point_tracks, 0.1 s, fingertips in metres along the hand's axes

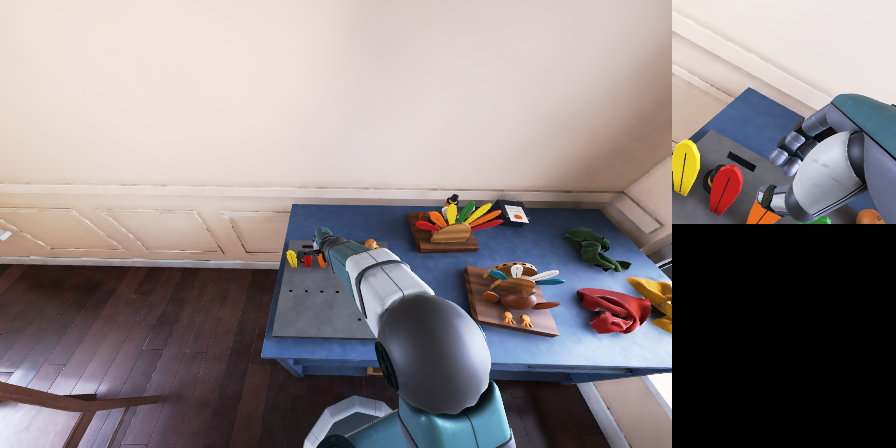R -71 85 783, -31 53 79, 3 -83 56, 22, tips 15 28 124, 21 65 126, 4 65 125. Base. Head 70 50. Camera 855, 0 -64 -77
0: (324.0, 229.9, 0.688)
1: (314.4, 252.6, 0.772)
2: (315.3, 242.0, 0.795)
3 thumb: (0.015, 0.028, 0.124)
4 index: (0.021, 0.065, 0.126)
5 middle: (0.004, 0.065, 0.125)
base: (0.000, 0.000, 0.000)
head: (1.222, 0.874)

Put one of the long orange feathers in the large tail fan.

0: (323.8, 229.9, 0.688)
1: (314.2, 252.7, 0.771)
2: (315.1, 242.0, 0.795)
3 thumb: (0.015, 0.029, 0.124)
4 index: (0.021, 0.066, 0.126)
base: (0.000, 0.000, -0.001)
